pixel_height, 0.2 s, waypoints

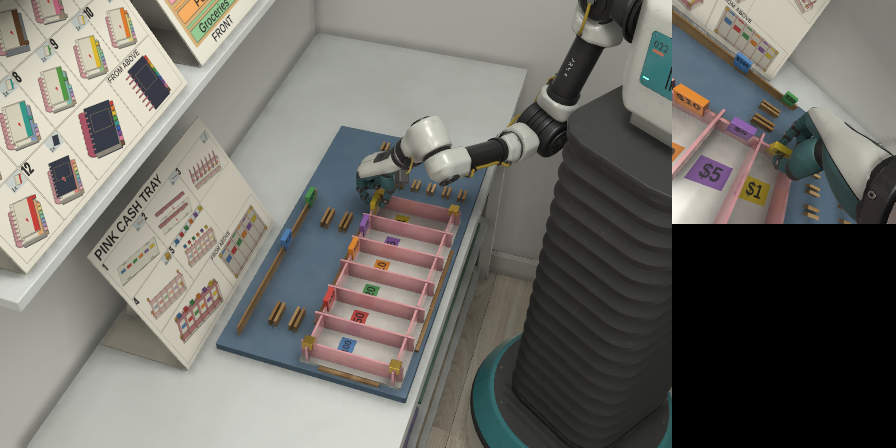R 57 1185 1281, 0 100 2, -92 -1 38, 8, tips 15 30 124, 15 62 126, 7 44 63, -10 41 57, -22 41 52. Base. Camera 1261, -2 70 71, 100 2 0

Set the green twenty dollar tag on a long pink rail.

R374199077500500501499t500500500i499501500m500497505r500499504l500498505 B500500500
